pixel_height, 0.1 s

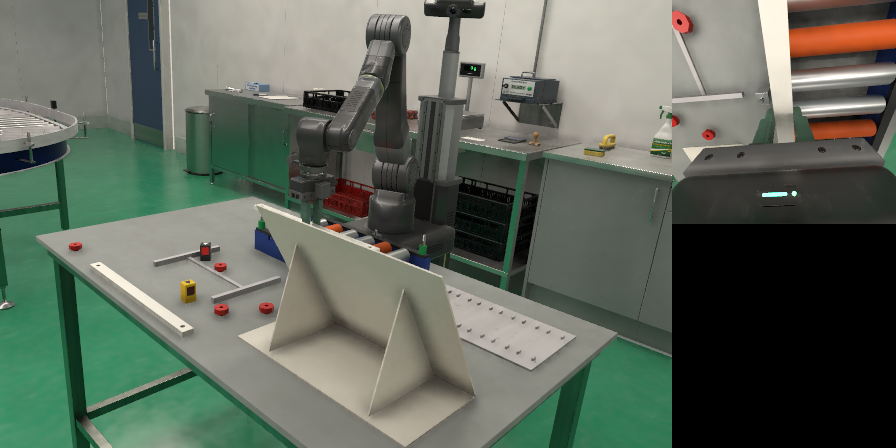R -36 441 1333, 0 100 0, 71 0 71, 25. Base. Camera 569, 2 31 95, 100 -6 0

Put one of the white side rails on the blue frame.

R310226121500500500484 B500500500
